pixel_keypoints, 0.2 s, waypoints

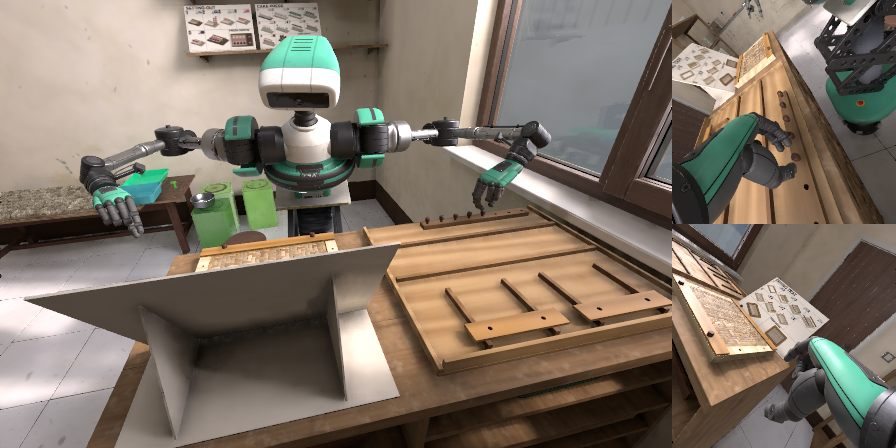R -494 18 749, 39 91 13, 61 -15 -78, 50, tips 15 2 124, 15 91 125, 6 44 74, -9 40 66, -21 40 59. L 450 -60 903, 4 87 50, 95 -19 26, 24, tips 15 -27 124, 23 -67 126, 7 -66 125, -10 -41 66, -21 -39 60. Base. Camera 476, -4 -87 -49

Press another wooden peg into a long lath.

R279442500301512496303506504t500500500i500500500m500500500r500500500l500500500 L655417511654472511640477509t500500500i500500500r500500500l500500499 B500500500
